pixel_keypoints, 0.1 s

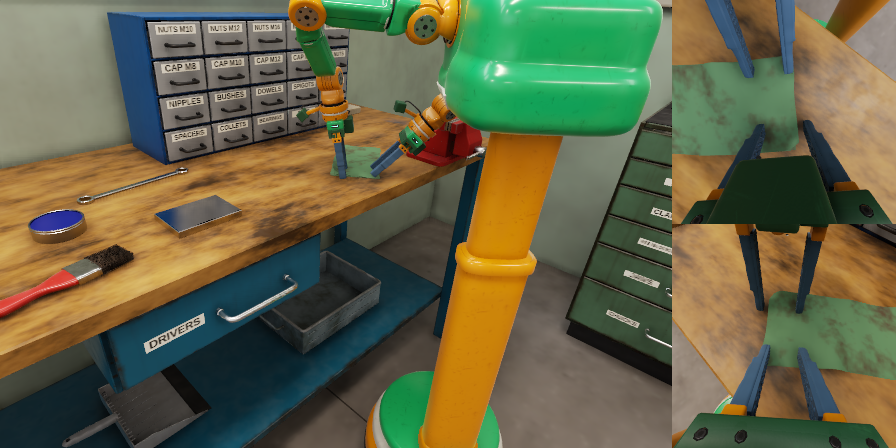R 104 -145 1104, -71 60 38, 6 -48 88, 37. L 19 -143 1097, 14 86 49, -7 51 -86, 52. Camera 1293, 4 -88 -48

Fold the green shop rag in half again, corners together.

R574371501539423502538412501 L498351502503426501505410501
